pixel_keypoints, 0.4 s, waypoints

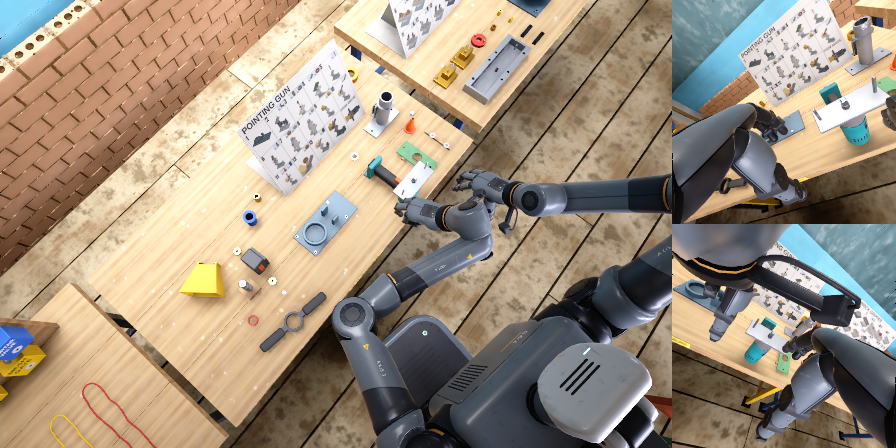R 371 -63 1112, 0 29 96, -64 -74 22, 96, tips 17 -13 122, 29 106 124, 6 107 125, -18 107 121. L 224 -17 1137, 0 29 96, 87 47 -14, 75, tips 17 -1 124, 28 -92 124, 6 -92 125, -13 -40 67. Base. Camera 1302, 0 -29 -96

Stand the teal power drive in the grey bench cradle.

R650437501650486501621440501 L588466501596501500563475502t500500500i500500500m500500500r500500500 B571497446
